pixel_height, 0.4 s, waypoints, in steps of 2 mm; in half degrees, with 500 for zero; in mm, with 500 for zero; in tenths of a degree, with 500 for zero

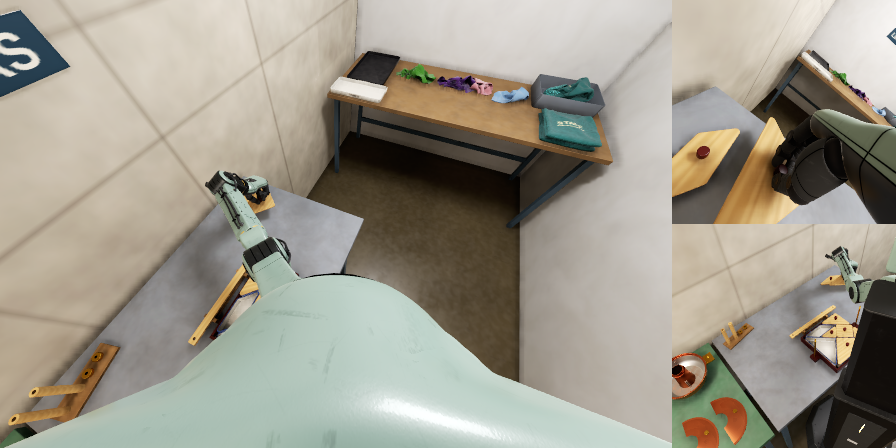R -340 779 624, 0 100 1, 39 -1 92, 6, tips 19 43 148, 32 69 150, 8 68 149, -13 51 68. Base. Camera 1687, 0 84 53, 100 0 0

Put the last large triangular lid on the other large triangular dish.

R254204469499485500494t503520493i497489496m499492496r500500500 B500500500
